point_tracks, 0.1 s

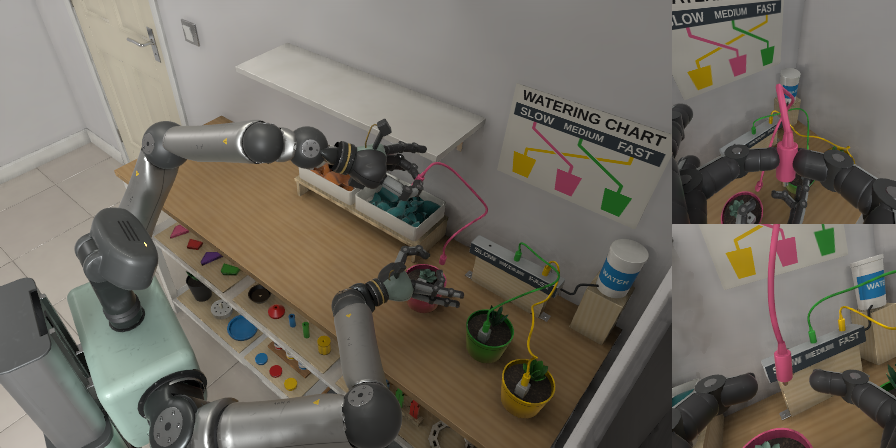R 233 91 1219, 88 -39 29, 48 72 -50, 36, tips 0 -28 129, 23 103 129, 0 26 131, -23 102 129. L 165 -84 1013, 93 24 27, 4 68 -73, 8, tips 0 15 128, 23 -77 145, 0 -10 130, -23 -77 145. Base. Camera 1107, -3 -74 -68
0: (391.0, 283.6, 1.185)
1: (427.5, 253.0, 1.233)
2: (441.4, 271.2, 1.205)
3: (0.000, -0.028, 0.129)
4: (0.023, 0.103, 0.129)
5: (0.000, 0.026, 0.131)
6: (-0.023, 0.102, 0.129)
10: (363.2, 163.2, 0.980)
11: (421.1, 184.2, 1.002)
12: (418.8, 175.3, 1.023)
13: (0.000, 0.015, 0.128)
14: (0.023, -0.077, 0.145)
15: (0.000, -0.010, 0.130)
16: (-0.023, -0.077, 0.145)
base: (0.000, 0.000, 0.000)

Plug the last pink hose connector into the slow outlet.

0: (397.5, 280.5, 1.190)
1: (433.5, 250.1, 1.238)
2: (447.6, 268.4, 1.210)
3: (0.000, -0.029, 0.129)
4: (0.023, 0.103, 0.130)
10: (363.2, 163.2, 0.980)
11: (420.7, 182.9, 1.005)
12: (419.1, 176.5, 1.020)
13: (0.000, 0.005, 0.122)
14: (0.023, -0.078, 0.145)
15: (0.000, 0.007, 0.120)
16: (-0.023, -0.077, 0.146)
